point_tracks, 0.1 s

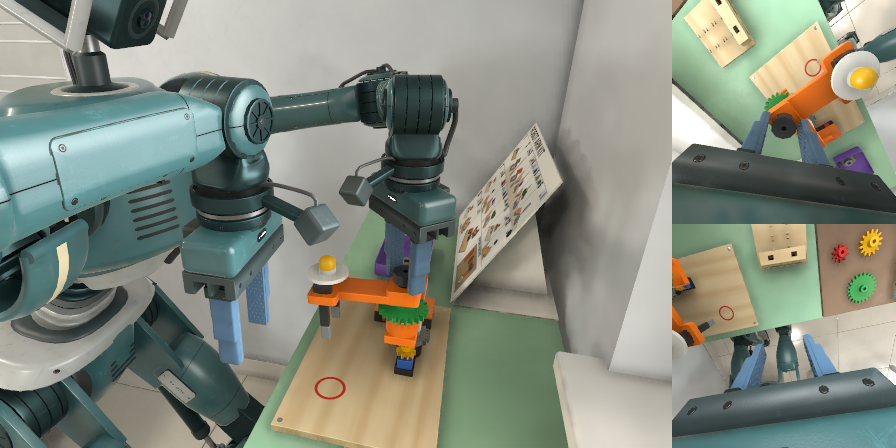R -88 104 473, 0 91 42, -26 40 -88, 52. L 86 63 600, 1 90 43, -44 -38 82, 39. Base. Camera 1253, 0 -91 -42
0: (234.0, 217.0, 0.422)
1: (259.2, 308.4, 0.505)
2: (227.9, 352.9, 0.441)
10: (410.0, 182.6, 0.549)
11: (391.4, 262.8, 0.624)
12: (417.8, 285.2, 0.576)
base: (0.000, 0.000, 0.000)

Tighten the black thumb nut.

0: (233.8, 216.8, 0.422)
1: (259.1, 308.2, 0.504)
2: (227.7, 352.7, 0.441)
10: (410.3, 182.6, 0.549)
11: (383.8, 266.3, 0.616)
12: (425.6, 281.3, 0.584)
